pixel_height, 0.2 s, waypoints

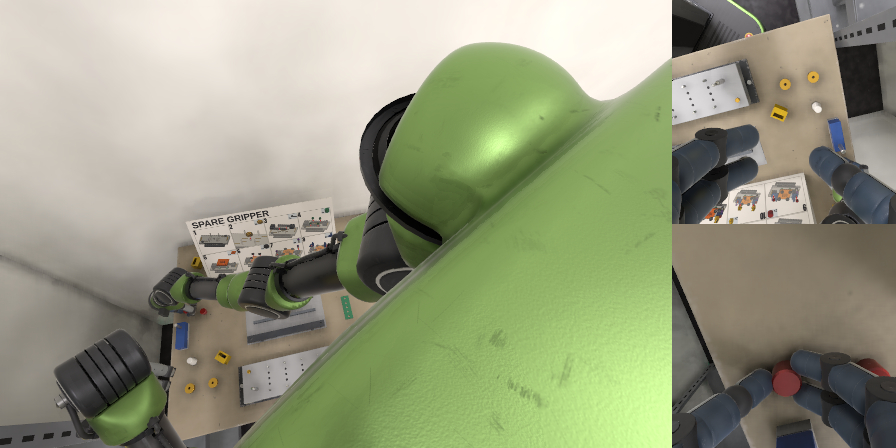R -484 956 250, 0 100 0, 100 0 3, 11, tips 0 -15 146, 12 13 147, -12 12 147. L -350 625 40, 0 100 0, -99 0 13, 32, tips 0 25 146, 12 -24 146, -12 -24 147. Base. Head -55 59. Camera 974, 0 86 51, 100 0 0

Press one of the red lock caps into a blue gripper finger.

R184309017500500500489t500514494i500491496m500489496 L149375348500500500501t500500500i500501500m500500500 B500500500
